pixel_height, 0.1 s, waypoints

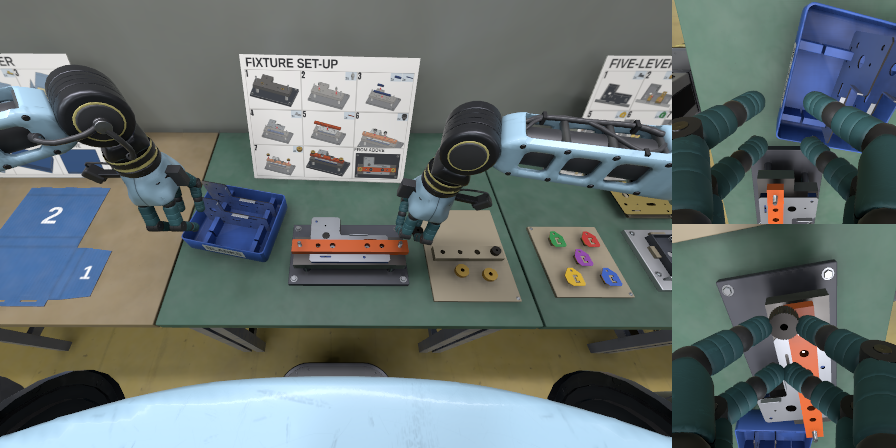R 142 450 271, -11 99 2, -16 0 -99, 15, tips 18 -15 131, 19 16 131, -19 7 127, -19 -7 127. L -271 410 271, 0 100 1, 0 -1 100, 25, tips 19 20 131, 19 -20 131, -19 -20 131, -19 21 131. Base. Head 0 58. Camera 588, 0 85 53, 100 0 0

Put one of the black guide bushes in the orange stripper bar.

R349227150500487501485t500508498i500487495m500498499r500503499 L185215178500500500501i500499500m500500500r500500500 B500500500 E501500
